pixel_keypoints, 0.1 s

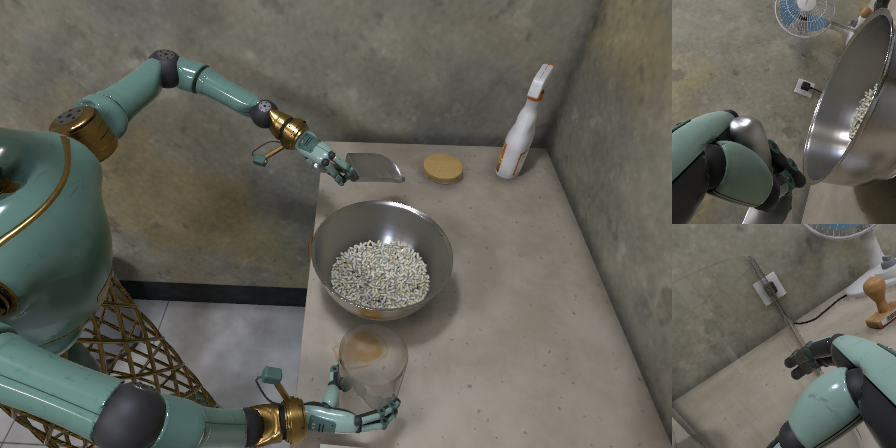R 52 256 725, 62 -42 66, 77 46 -44, 81, tips 13 -17 99, 18 89 103, 3 88 106. L 12 -87 908, 62 60 51, -54 -15 83, 0, tips 10 -41 101, 17 -36 103, 2 -40 103. Camera 771, 0 -68 -73

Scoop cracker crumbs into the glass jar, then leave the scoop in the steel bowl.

R483821500508712498557767502t499505502i499488503m500488500 L465371499502433498507434498t509477486i498519487m502506496
